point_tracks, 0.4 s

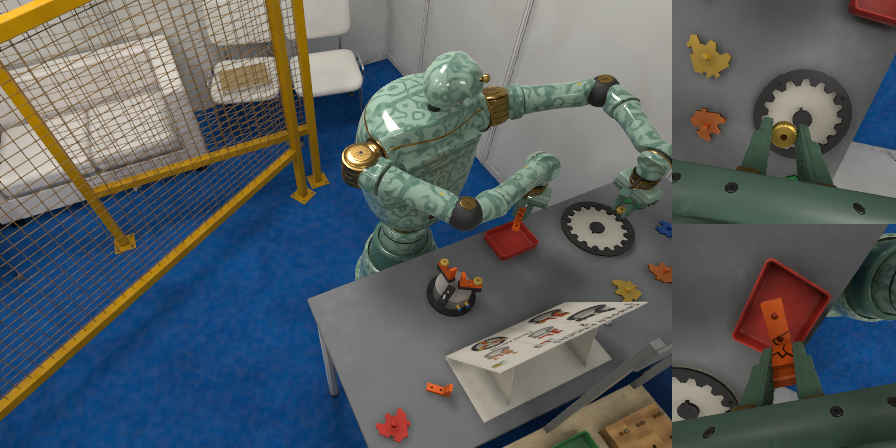R 583 -31 1396, 3 62 79, -90 -32 29, 20. L 843 -42 1302, 5 61 79, -39 -72 58, 25. Base. Camera 2093, -5 -62 -79
0: (531.2, 187.2, 1.302)
1: (525.7, 215.0, 1.391)
2: (512.9, 211.1, 1.402)
10: (640.8, 180.9, 1.208)
11: (614.9, 203.7, 1.315)
12: (626.4, 214.2, 1.290)
base: (0.000, 0.000, 0.000)

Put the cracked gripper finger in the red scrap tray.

0: (527.2, 197.5, 1.341)
1: (521.2, 223.3, 1.431)
2: (511.1, 220.4, 1.440)
10: (640.7, 181.0, 1.207)
11: (616.3, 205.1, 1.312)
12: (624.9, 213.0, 1.292)
